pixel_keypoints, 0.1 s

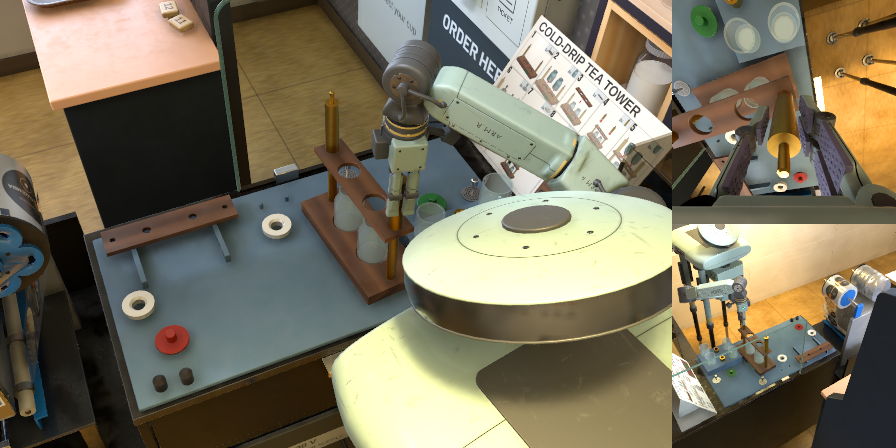R 101 -46 1208, -2 67 74, 15 74 -66, 34. Base. Camera 1111, 0 -67 -74

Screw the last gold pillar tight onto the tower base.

R567375501549444497572472504 B500500500
